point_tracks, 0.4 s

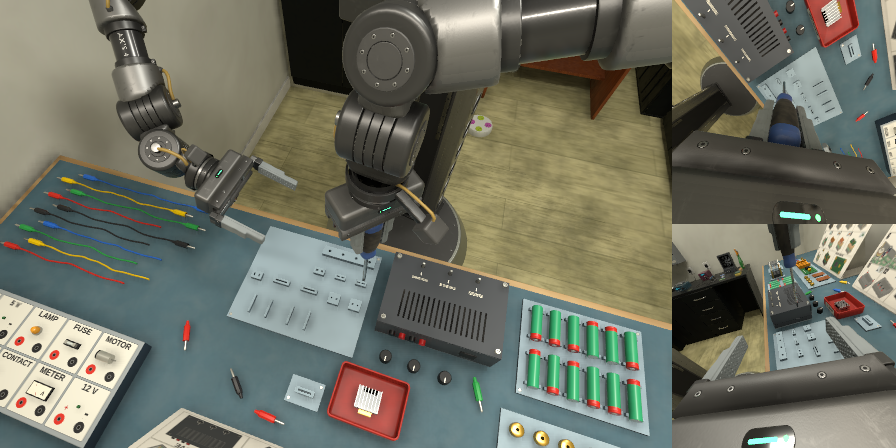R -106 -26 666, 89 45 0, -40 79 -47, 110. L 47 21 547, 1 53 85, -89 39 -23, 29. Base. Camera 719, -2 -53 -85
0: (211.8, 176.6, 0.666)
1: (290.8, 180.5, 0.697)
2: (255.2, 238.2, 0.636)
10: (374.3, 186.5, 0.445)
11: (352.8, 244.7, 0.542)
12: (383.1, 230.9, 0.553)
base: (0.000, 0.000, 0.000)

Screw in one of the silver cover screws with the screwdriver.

0: (211.8, 176.7, 0.666)
1: (290.8, 180.6, 0.697)
2: (255.2, 238.4, 0.635)
10: (394.3, 211.0, 0.428)
11: (378.8, 263.4, 0.527)
12: (389.2, 254.7, 0.534)
